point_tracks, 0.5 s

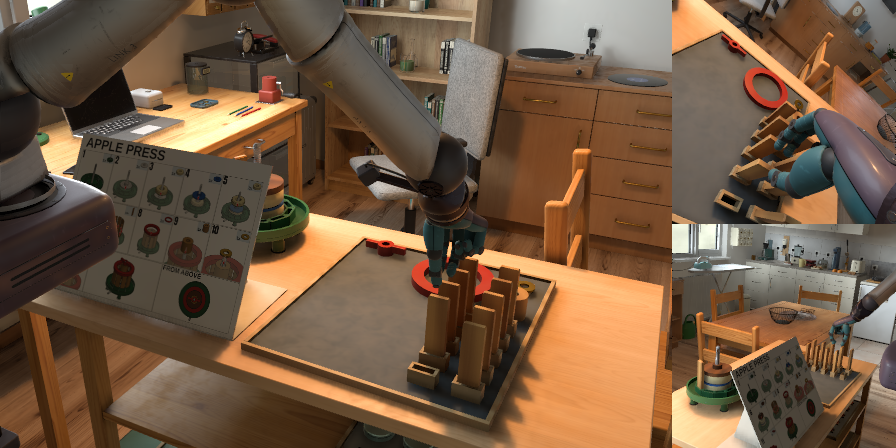R 156 71 999, -1 91 42, 45 -37 81, 24, tips 15 27 125, 24 67 126, 6 66 125, -10 40 66, -21 39 59. Base. Camera 651, 1 -91 -41
0: (447.0, 196.0, 0.949)
1: (435.6, 277.5, 0.981)
2: (445.4, 264.9, 1.017)
3: (0.015, 0.027, 0.125)
4: (0.024, 0.067, 0.126)
5: (0.006, 0.066, 0.125)
6: (-0.010, 0.040, 0.066)
7: (-0.021, 0.039, 0.059)
base: (0.000, 0.000, 0.000)

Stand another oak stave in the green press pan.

0: (447.0, 199.0, 0.951)
1: (435.6, 280.4, 0.983)
2: (445.6, 267.7, 1.018)
5: (0.006, 0.067, 0.125)
